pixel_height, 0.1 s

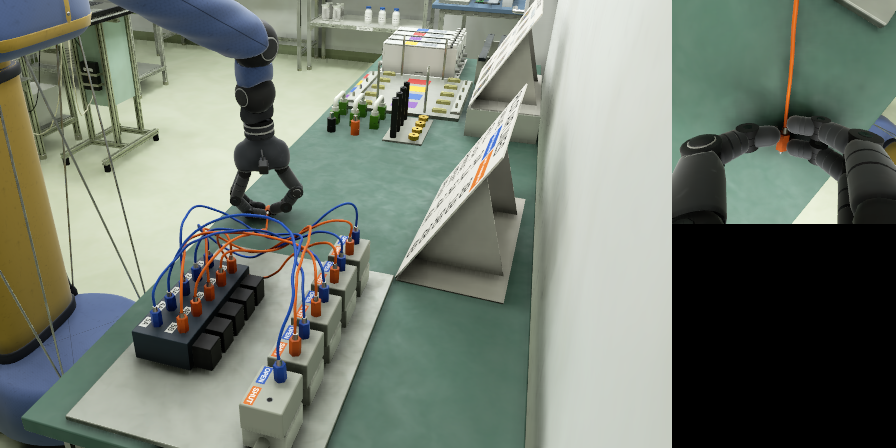R -132 615 1127, 6 100 1, -99 6 -10, 7, tips 0 -16 158, 15 12 159, -15 14 159. Camera 622, 1 49 87, 100 -2 0

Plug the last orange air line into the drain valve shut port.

R267213006500500500517t500493501i500511501m500507501
